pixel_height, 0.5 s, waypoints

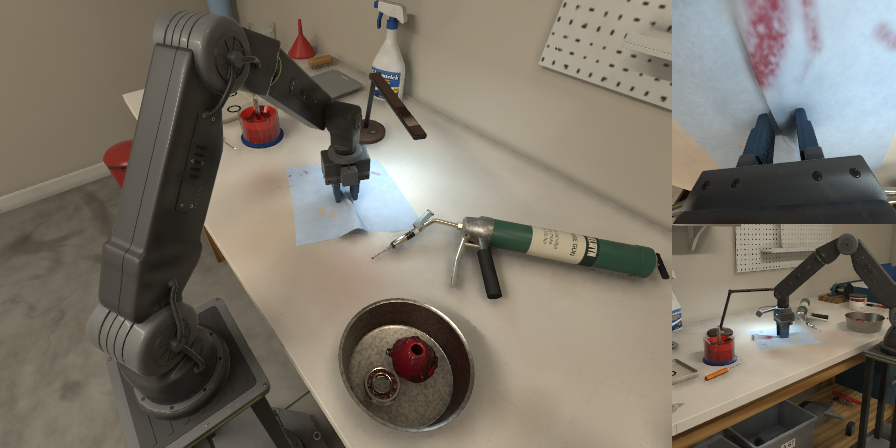R 12 517 592, 0 100 0, 98 0 19, 28. Camera 530, -1 72 69, 100 2 0

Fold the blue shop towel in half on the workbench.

R344193010500500500481
